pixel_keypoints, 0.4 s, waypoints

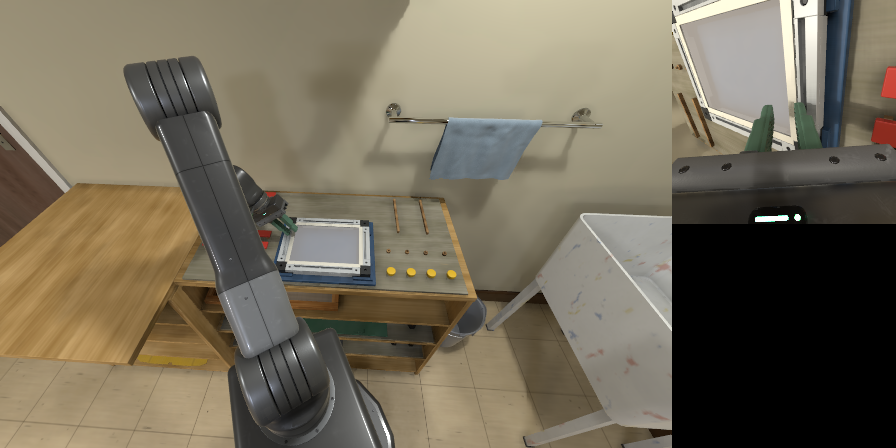R -147 18 867, 59 60 54, -81 37 46, 22. Base. Camera 1486, 0 -69 -72

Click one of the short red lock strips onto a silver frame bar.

R425471500 B500500500
